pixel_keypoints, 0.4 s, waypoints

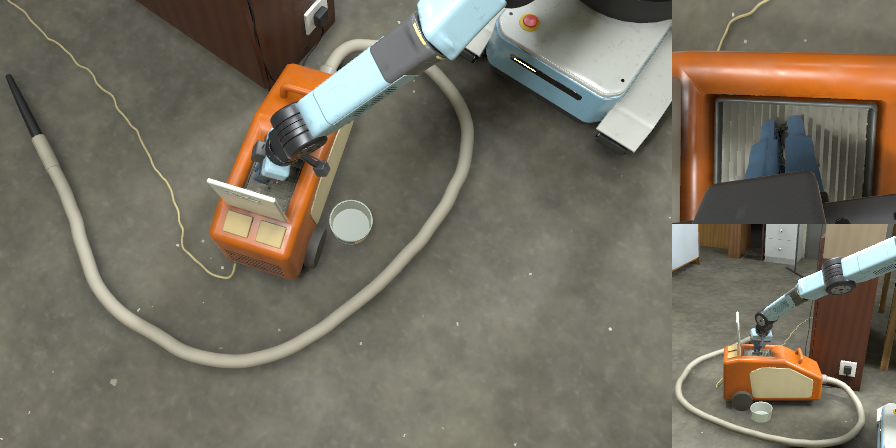R -155 -106 1325, -40 28 87, 11 -93 35, 8. Camera 1502, -3 -29 -96

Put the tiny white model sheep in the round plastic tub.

R444390497424430498425415496
